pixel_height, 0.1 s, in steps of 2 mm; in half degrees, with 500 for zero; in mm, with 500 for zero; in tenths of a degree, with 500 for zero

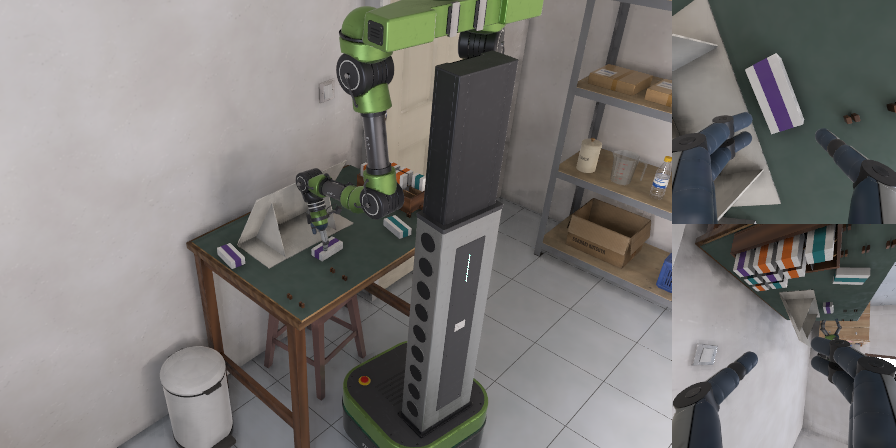R 412 1022 2301, -84 47 -26, 40 22 -89, 57, tips 0 -38 146, 12 37 147, -12 37 147. L -57 1269 1822, 5 96 26, 32 23 -92, 68, tips 0 43 145, 12 -42 147, -12 -42 147. Base. Camera 2168, 0 55 83, 100 0 0

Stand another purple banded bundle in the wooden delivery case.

R440117573500500500499t500500500i500500500m500500500 L310245443500461491501t500500500i500500500m500500500 B500500500
